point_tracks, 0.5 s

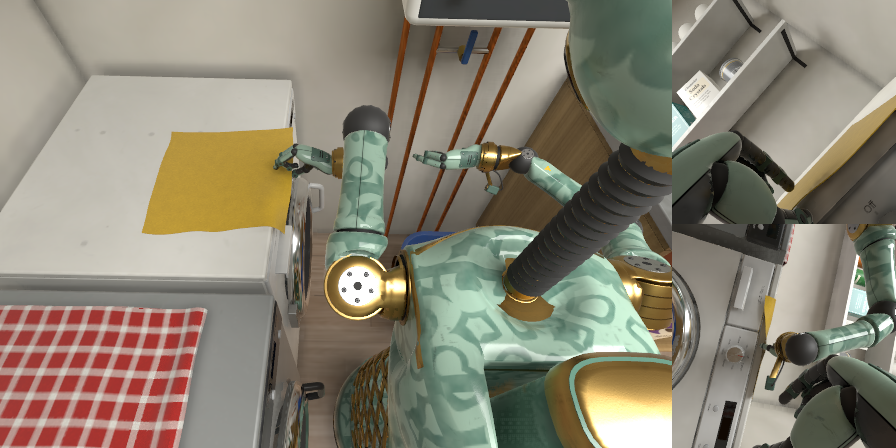R 205 -157 809, -64 -31 70, -77 20 -61, 28, tips 13 11 104, 13 68 106, 5 37 62. L -116 -119 775, -77 35 54, 64 43 63, 12, tips 13 -21 104, 13 -54 106, 5 -37 62. Camera 1439, 2 -56 -83
0: (472.3, 164.9, 0.725)
1: (430.8, 153.7, 0.824)
2: (417.9, 155.5, 0.794)
3: (0.013, 0.011, 0.104)
4: (0.013, 0.068, 0.106)
5: (0.005, 0.037, 0.062)
10: (322.9, 142.8, 0.710)
11: (287.2, 172.5, 0.785)
12: (276.6, 164.9, 0.765)
13: (0.013, -0.021, 0.104)
14: (0.013, -0.054, 0.106)
15: (0.005, -0.037, 0.062)

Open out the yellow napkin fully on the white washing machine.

0: (472.3, 164.8, 0.725)
1: (430.9, 153.7, 0.824)
2: (417.9, 155.5, 0.794)
4: (0.013, 0.068, 0.105)
10: (325.0, 143.4, 0.712)
11: (287.3, 171.6, 0.783)
12: (280.6, 166.8, 0.770)
13: (0.013, -0.030, 0.104)
14: (0.015, -0.043, 0.106)
